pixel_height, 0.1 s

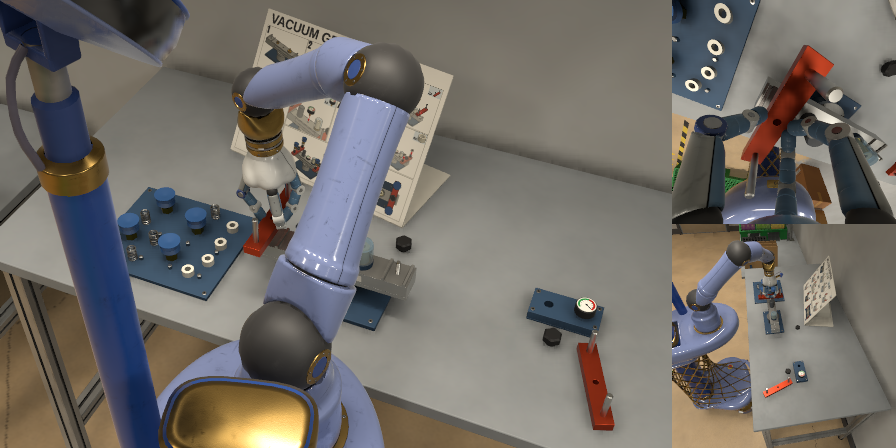R -90 1005 1092, 9 100 -3, 92 -9 -38, 20, tips 0 -29 146, 5 10 141, -7 10 141. Base. Camera 1145, 1 68 73, 100 -1 0

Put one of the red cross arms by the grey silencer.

R276218136500500500485t500521491i491487492m508488493 B500500500
